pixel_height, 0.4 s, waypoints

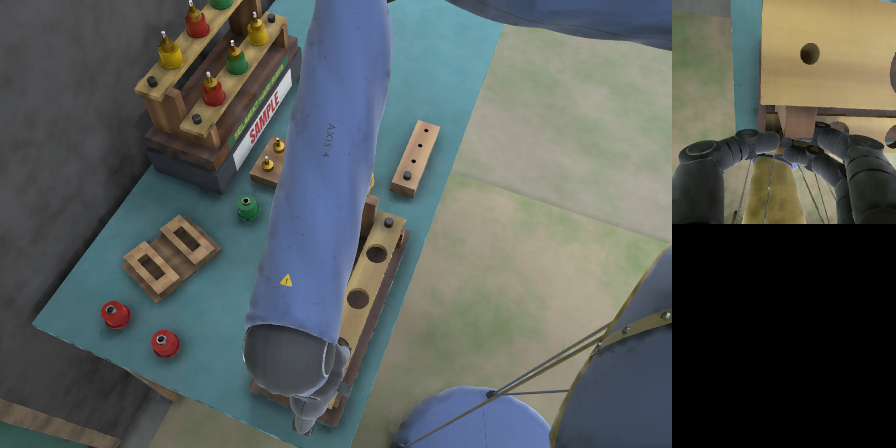R -9 841 176, 4 99 11, 37 -12 92, 5, tips 0 -16 159, 15 12 160, -15 10 160. Base. Camera 944, 2 86 50, 100 -2 0

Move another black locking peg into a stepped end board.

R321386103500500500508t500495501i500505500m500505500
